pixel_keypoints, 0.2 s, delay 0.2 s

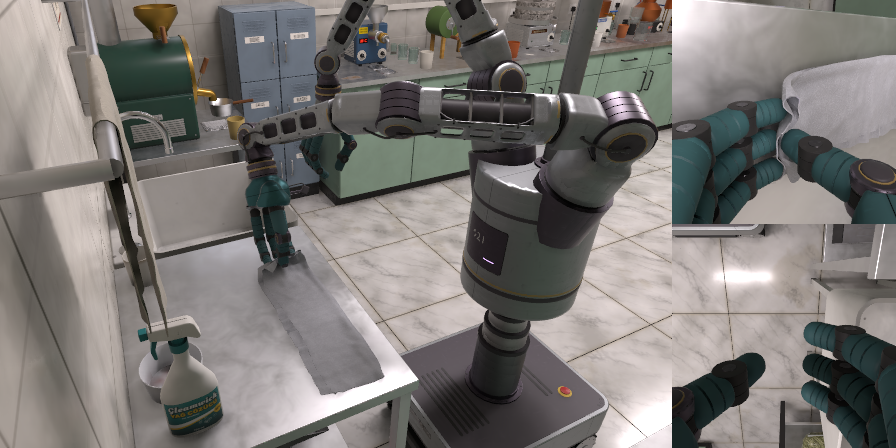R -21 -200 1643, 1 85 52, -90 23 -36, 40, tips 0 -35 232, 37 33 234, 0 33 234, -37 33 235. L -154 95 1363, 21 98 6, 36 -2 -93, 0, tips 0 11 230, 37 -9 233, 0 -17 235, -37 -13 233. Camera 1695, 0 -86 -52

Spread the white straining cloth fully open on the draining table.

R492361500502409501484414499t500499500i500500500m500499500r500500500 L436489501t500504500i500492501m500500498r500494501
